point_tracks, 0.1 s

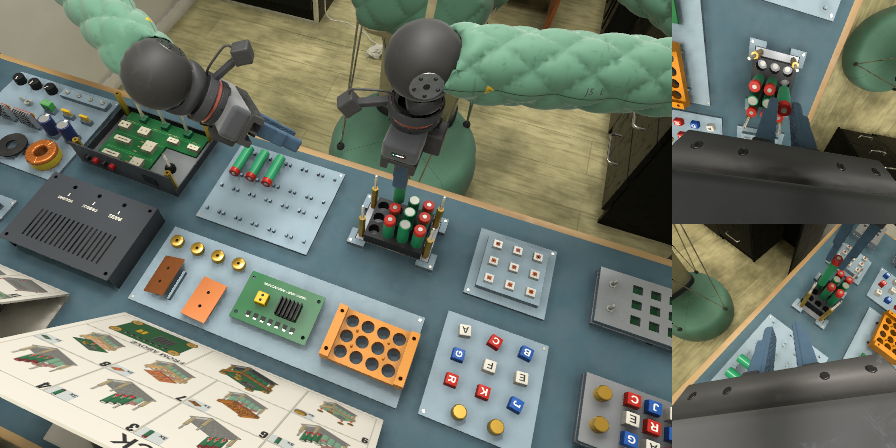R -72 -131 739, 75 29 59, 37 56 -74, 23. L 100 -74 714, 1 52 86, 37 -80 48, 17. Base. Camera 698, -1 -52 -86
0: (217.8, 103.7, 0.668)
1: (284.0, 131.7, 0.755)
2: (292.1, 143.7, 0.723)
10: (412.4, 115.9, 0.611)
11: (405.7, 164.0, 0.723)
12: (398.1, 182.5, 0.705)
base: (0.000, 0.000, 0.000)

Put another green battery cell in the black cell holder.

0: (216.3, 97.4, 0.663)
1: (274.6, 130.3, 0.761)
2: (285.9, 140.9, 0.731)
10: (411.0, 123.4, 0.623)
11: (402.9, 173.8, 0.730)
12: (398.8, 183.8, 0.721)
